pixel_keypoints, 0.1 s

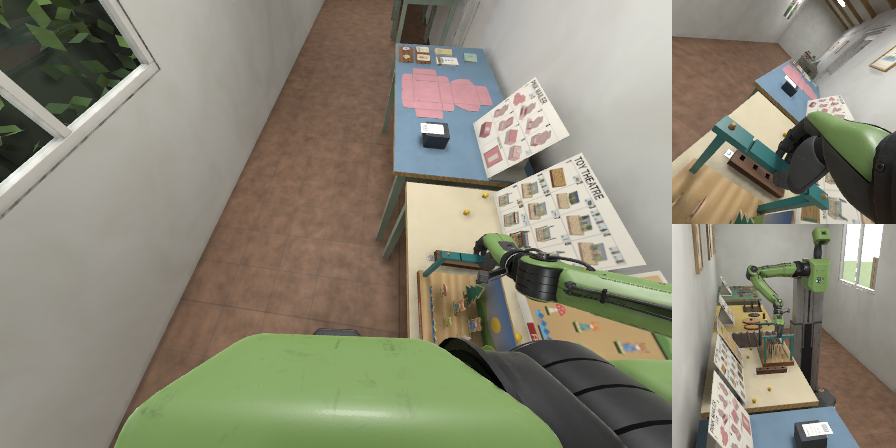R 409 95 630, 17 46 87, 15 -89 44, 17, tips 14 29 124, 24 60 126, 6 61 125, -10 43 56. Base. Camera 1617, 0 -51 -86

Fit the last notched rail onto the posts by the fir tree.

R663524500644555505642543496t500500500i500500500m500500500r500500500 B500500500
